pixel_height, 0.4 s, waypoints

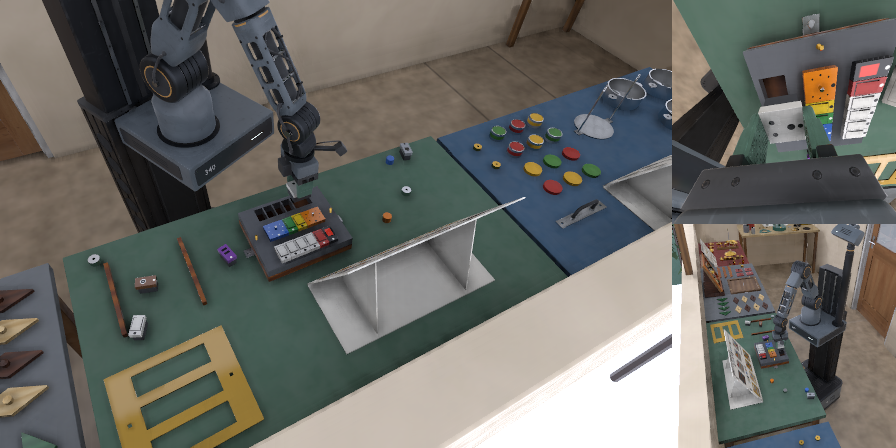R -38 796 761, 1 100 0, 48 0 -88, 44. Base. Camera 919, 5 78 63, 100 -6 0

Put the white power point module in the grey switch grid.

R300184105501500500492
